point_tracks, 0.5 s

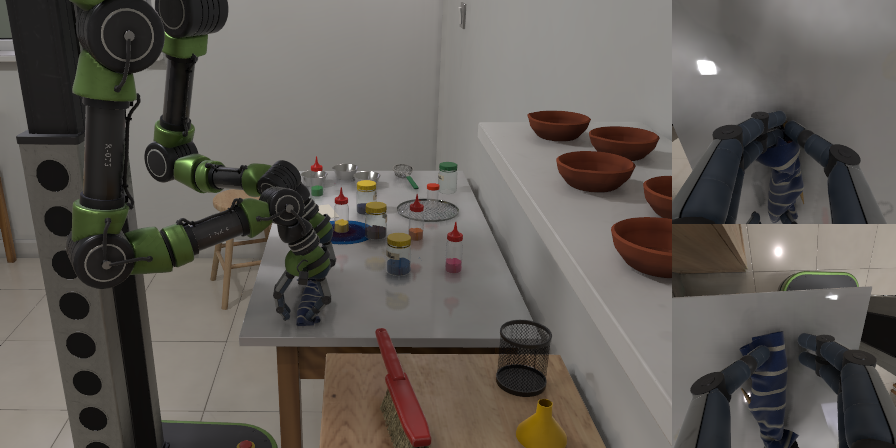R -77 181 1448, -18 91 36, -98 -16 -8, 31, tips 0 -25 146, 12 23 147, -12 23 147. L -51 118 1611, 1 93 37, 99 4 -11, 0, tips 0 9 145, 12 -7 146, -12 -7 146. Base. Camera 728, -1 -93 -37
0: (307.2, 258.8, 1.404)
1: (309.7, 312.9, 1.450)
2: (285.2, 309.2, 1.446)
3: (0.000, -0.025, 0.146)
4: (0.012, 0.023, 0.147)
5: (-0.012, 0.023, 0.147)
10: (311.5, 226.2, 1.566)
11: (317.0, 274.9, 1.610)
12: (308.3, 274.5, 1.612)
13: (0.000, 0.009, 0.145)
14: (0.012, -0.007, 0.146)
15: (-0.012, -0.007, 0.146)
base: (0.000, 0.000, 0.000)

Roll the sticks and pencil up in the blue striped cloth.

0: (307.3, 259.9, 1.405)
1: (310.2, 314.0, 1.450)
2: (284.6, 310.0, 1.446)
3: (0.000, -0.027, 0.146)
5: (-0.012, 0.024, 0.147)
10: (311.8, 226.1, 1.566)
11: (319.8, 274.9, 1.609)
12: (306.0, 274.3, 1.612)
13: (0.000, 0.015, 0.145)
14: (0.012, -0.014, 0.146)
15: (-0.012, -0.014, 0.146)
